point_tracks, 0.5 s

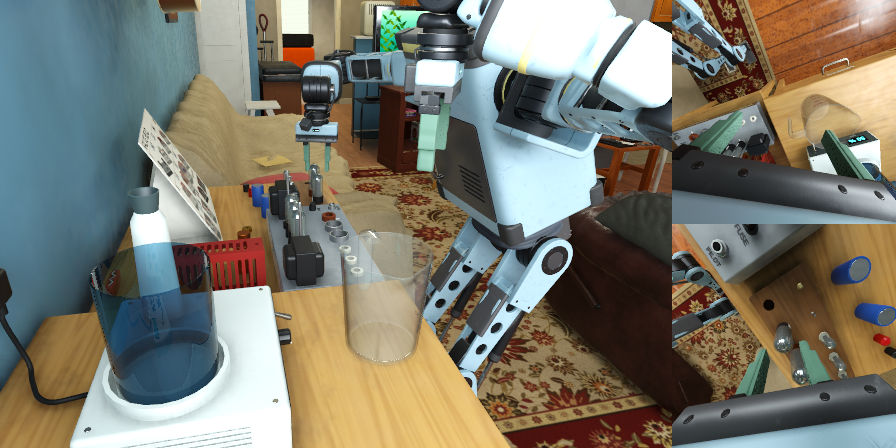R -52 -161 1286, -1 91 40, -100 -4 7, 43. L 136 -103 644, -2 91 41, -34 38 -86, 110. Base. Camera 496, 1 -92 -40
0: (316.0, 122.3, 1.237)
1: (327.4, 165.8, 1.283)
2: (305.1, 165.1, 1.288)
10: (441.4, 58.4, 0.595)
11: (424.1, 161.5, 0.588)
12: (438.6, 139.1, 0.700)
base: (0.000, 0.000, 0.000)

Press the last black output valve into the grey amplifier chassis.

0: (316.6, 142.4, 1.260)
1: (327.9, 184.5, 1.306)
2: (305.8, 183.7, 1.310)
10: (441.3, 58.6, 0.595)
11: (424.0, 161.7, 0.588)
12: (438.5, 139.2, 0.700)
